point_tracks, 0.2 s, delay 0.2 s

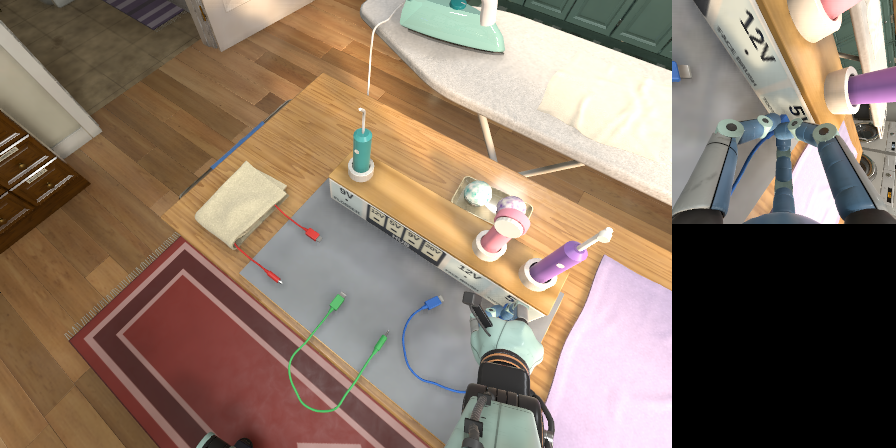R 297 153 577, 46 -27 84, 88 3 -47, 4, tips 0 -13 146, -3 -2 136, -12 6 145. Base. Camera 661, -3 -45 -89
0: (503.9, 353.0, 0.476)
1: (498.5, 310.4, 0.583)
2: (514.2, 312.5, 0.572)
3: (0.000, -0.013, 0.146)
4: (-0.003, -0.002, 0.136)
5: (-0.012, 0.006, 0.145)
base: (0.000, 0.000, 0.000)

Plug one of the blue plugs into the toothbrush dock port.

0: (505.1, 349.8, 0.478)
1: (500.1, 307.8, 0.585)
2: (514.6, 309.7, 0.574)
3: (-0.001, 0.008, 0.133)
4: (-0.004, -0.003, 0.136)
5: (0.008, -0.012, 0.128)
